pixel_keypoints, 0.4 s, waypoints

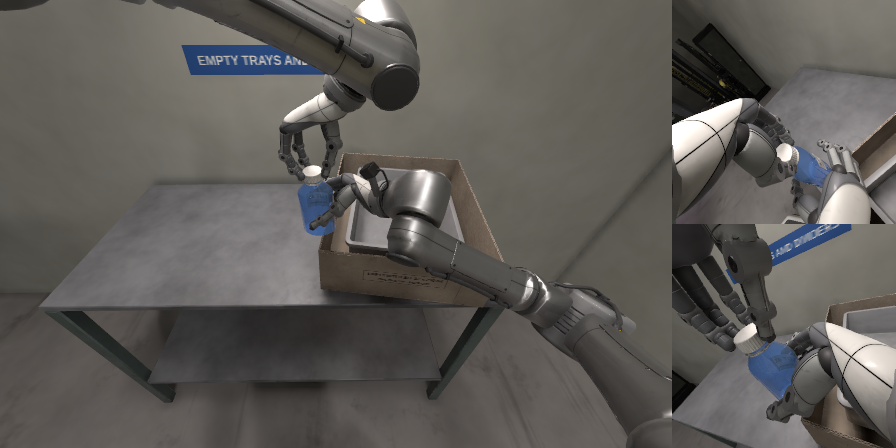R -43 -35 569, -83 42 38, 2 -65 76, 81, tips 11 3 134, 25 99 135, 6 100 135, -11 100 131. L -44 -104 505, 0 76 65, 95 21 -24, 25, tips 15 -27 133, 27 -64 135, 6 -72 135, -11 -62 132. Camera 604, 0 -75 -66

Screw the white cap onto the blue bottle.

R528434499477496503481455495t500501500i500499500m500498500r500498500 L471317502482419505468415498t504464486i495519491m500517493r500500500
